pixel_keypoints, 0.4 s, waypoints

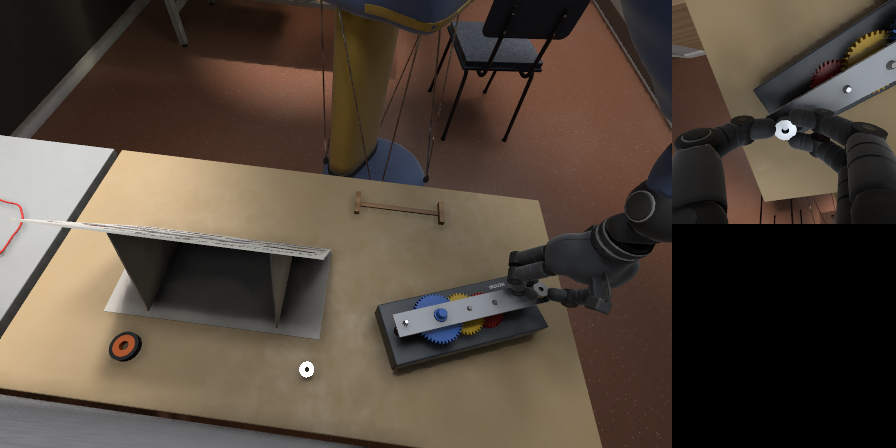R 360 122 591, -4 53 85, -93 -33 16, 13, tips 0 -20 158, 15 15 160, -15 16 160. Base. Camera 1472, 4 -53 -85

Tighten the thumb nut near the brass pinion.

R744558499703608496696593503t500503499i500497498m500497499 B500500500
